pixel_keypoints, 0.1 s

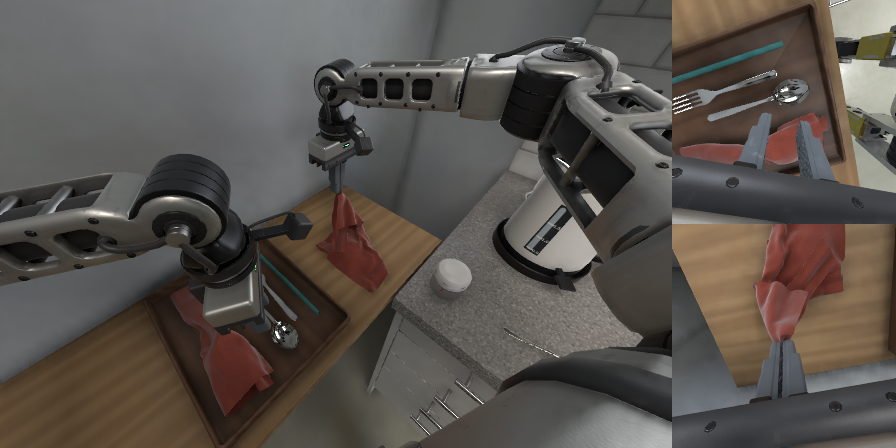R 2 -85 560, 0 71 70, -70 50 -51, 1. L -108 125 356, 7 69 72, 26 68 -68, 28. Base. Head -22 45. Camera 442, 0 -71 -71

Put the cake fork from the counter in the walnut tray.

R505372545508441541500448536 L393557500425655496423605504 B500500500 E500500
